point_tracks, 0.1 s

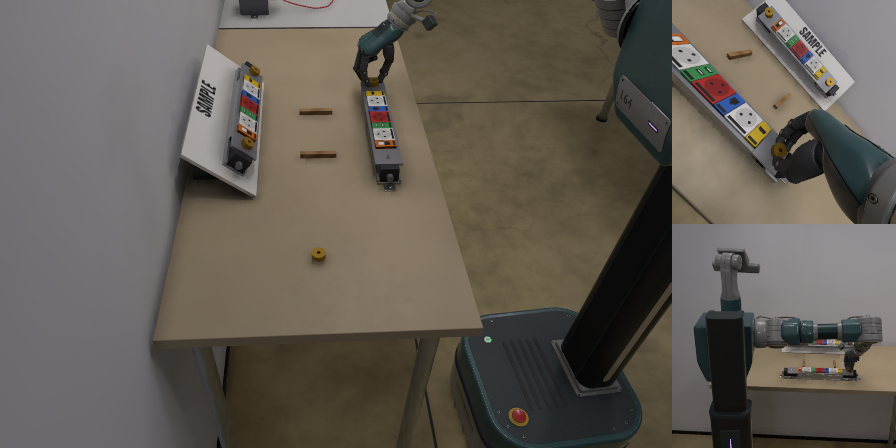R 94 -358 1342, -2 71 70, -95 20 -23, 15, tips 16 32 124, 24 64 125, 6 61 124, -10 42 56, -22 42 51. Base. Camera 744, 2 -71 -70
0: (376.5, 31.2, 1.258)
1: (379.7, 76.9, 1.346)
2: (366.3, 79.0, 1.338)
3: (0.016, 0.032, 0.124)
4: (0.024, 0.064, 0.125)
5: (0.006, 0.061, 0.124)
6: (-0.010, 0.042, 0.056)
7: (-0.022, 0.042, 0.051)
base: (0.000, 0.000, 0.000)

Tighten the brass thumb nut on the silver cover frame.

0: (376.8, 31.5, 1.257)
1: (377.2, 77.7, 1.343)
2: (369.5, 78.9, 1.339)
3: (0.018, 0.042, 0.121)
4: (0.023, 0.058, 0.123)
5: (0.006, 0.057, 0.123)
6: (-0.010, 0.042, 0.057)
7: (-0.021, 0.042, 0.051)
